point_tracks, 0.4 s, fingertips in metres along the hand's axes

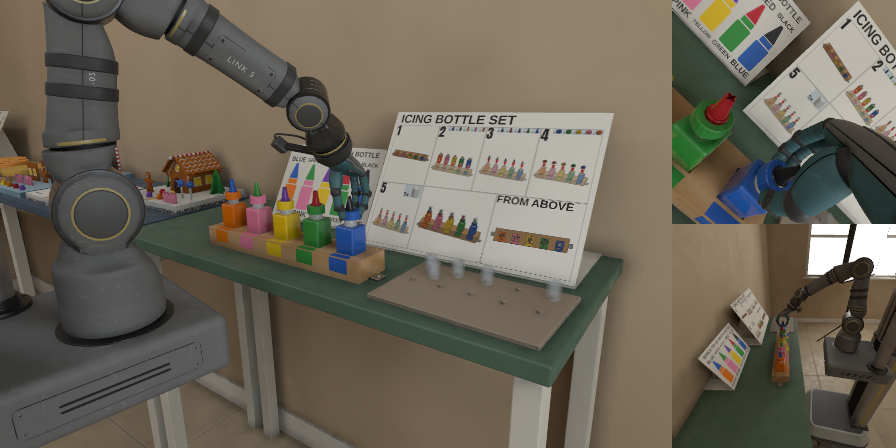R 24 -22 852, 3 96 27, 65 -22 73, 26, tips 13 21 104, 20 59 105, 5 59 105. Base. Camera 329, -4 -96 -28
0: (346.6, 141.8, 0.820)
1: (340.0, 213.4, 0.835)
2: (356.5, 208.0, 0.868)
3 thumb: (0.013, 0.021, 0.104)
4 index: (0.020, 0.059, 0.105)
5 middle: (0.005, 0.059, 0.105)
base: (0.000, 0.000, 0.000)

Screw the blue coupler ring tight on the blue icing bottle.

0: (346.0, 142.4, 0.821)
1: (339.7, 212.2, 0.848)
2: (356.3, 210.1, 0.858)
3 thumb: (0.014, 0.035, 0.100)
4 index: (0.019, 0.052, 0.103)
5 middle: (0.005, 0.052, 0.103)
